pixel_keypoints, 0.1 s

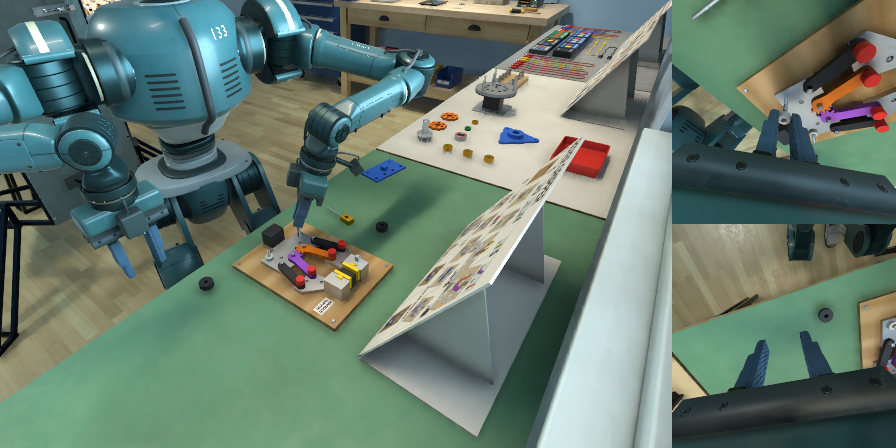R -310 60 615, 3 79 61, 68 -46 57, 41. L -76 -13 784, -30 77 56, 9 61 -79, 15. Base. Camera 1352, -2 -79 -61

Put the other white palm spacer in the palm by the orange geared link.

L477417504462496511462487496 B500500500
